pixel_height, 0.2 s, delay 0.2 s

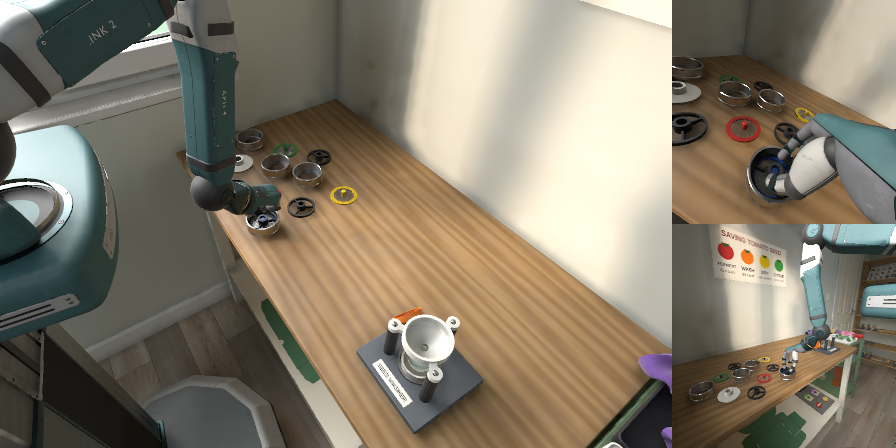R -176 668 674, -18 94 27, 82 0 57, 14, tips 15 26 124, 16 67 125, 7 44 75. Camera 718, 0 72 69, 100 0 0

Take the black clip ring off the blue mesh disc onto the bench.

R261214043500500500501t500500500i500500500m500500500
